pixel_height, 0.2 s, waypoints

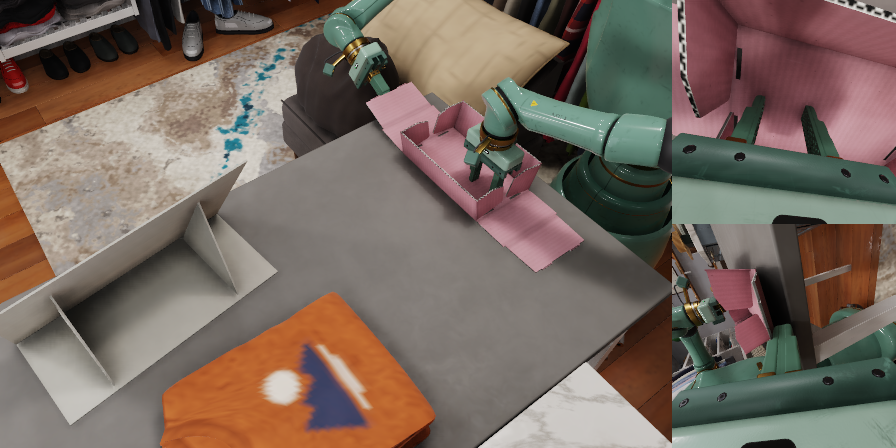R 118 905 1094, 51 42 -75, -24 91 35, 0. L 300 910 834, -1 100 0, -57 0 82, 45. Base. Camera 925, 0 78 62, 100 0 0

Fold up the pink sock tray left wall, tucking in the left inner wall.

R392097034500500500500 L483184010500500500501 B500500500
